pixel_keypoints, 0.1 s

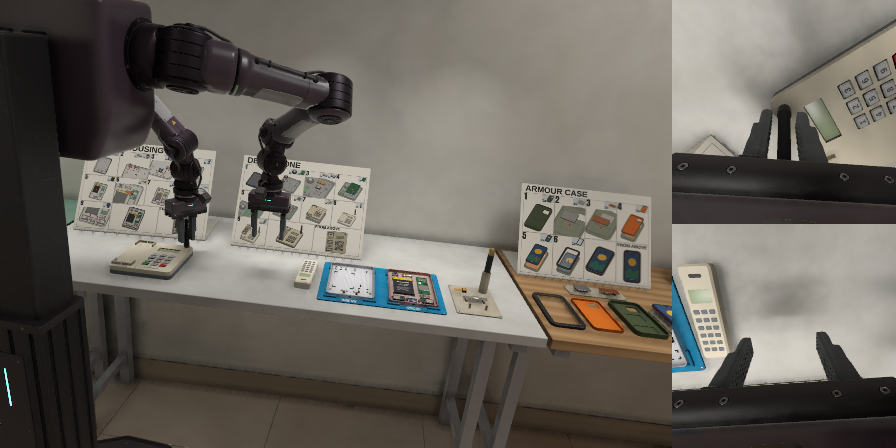R -192 27 1337, -10 94 34, -99 -11 4, 66. L -443 39 1403, -10 93 35, -66 20 -72, 24. Base. Camera 1400, 9 -93 -34

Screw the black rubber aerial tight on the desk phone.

R434452500447515500417510500 L351461500345521498357515501 B500500500
